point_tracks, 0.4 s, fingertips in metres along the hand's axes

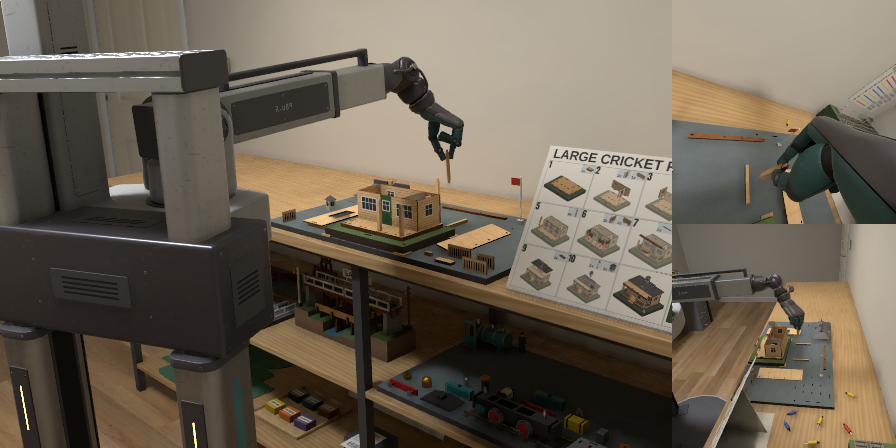R 270 -169 1858, 5 96 29, 99 -8 8, 0, tips 15 39 122, 16 58 121, 7 32 73, -8 29 66, -17 31 58. Base. Camera 550, -5 -96 -27
0: (445.1, 104.5, 1.824)
1: (441.7, 154.0, 1.857)
2: (449.7, 153.5, 1.859)
3 thumb: (0.015, 0.039, 0.122)
4 index: (0.016, 0.058, 0.121)
5 middle: (0.007, 0.032, 0.073)
6 ring: (-0.008, 0.029, 0.066)
7 little: (-0.017, 0.031, 0.058)
base: (0.000, 0.000, 0.000)

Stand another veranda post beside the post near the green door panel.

0: (417.2, 105.3, 1.798)
1: (414.1, 155.4, 1.833)
2: (422.5, 155.3, 1.829)
3 thumb: (0.016, 0.046, 0.120)
4 index: (0.017, 0.051, 0.119)
5 middle: (0.007, 0.032, 0.074)
6 ring: (-0.008, 0.029, 0.065)
7 little: (-0.016, 0.031, 0.059)
